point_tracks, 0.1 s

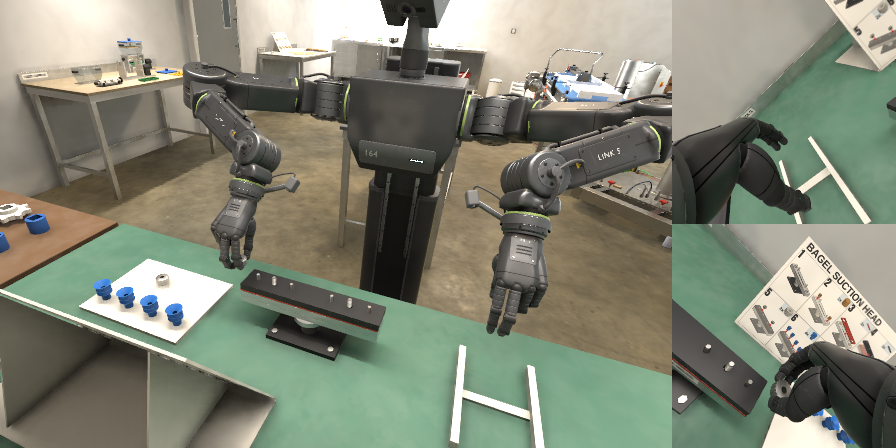R -177 67 680, -5 87 50, -34 45 -82, 19, tips 13 24 104, 19 54 105, 5 57 105, -8 36 47, -18 35 43. L 238 127 539, -5 87 50, 32 -46 83, 66, tips 12 0 105, 20 -78 106, 5 -79 105, -8 -34 55, -18 -33 50. Base. Camera 537, 5 -86 -50
0: (235.0, 201.2, 0.620)
1: (246.4, 253.0, 0.696)
2: (234.9, 264.0, 0.664)
3: (0.013, 0.024, 0.104)
4: (0.019, 0.054, 0.105)
5: (0.005, 0.057, 0.105)
6: (-0.008, 0.036, 0.047)
7: (-0.018, 0.035, 0.043)
10: (518.7, 240.3, 0.479)
11: (493.4, 290.4, 0.575)
12: (496.1, 328.4, 0.503)
13: (0.012, 0.000, 0.105)
14: (0.020, -0.078, 0.106)
15: (0.005, -0.079, 0.105)
16: (-0.008, -0.034, 0.055)
17: (-0.018, -0.033, 0.050)
base: (0.000, 0.000, 0.000)

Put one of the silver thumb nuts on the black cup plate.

0: (266.5, 201.0, 0.596)
1: (272.7, 256.6, 0.666)
2: (267.1, 263.9, 0.646)
3: (0.013, 0.040, 0.099)
4: (0.018, 0.047, 0.103)
5: (0.005, 0.047, 0.101)
10: (519.1, 240.3, 0.479)
11: (493.7, 290.5, 0.574)
12: (496.5, 328.4, 0.503)
17: (-0.018, -0.033, 0.049)
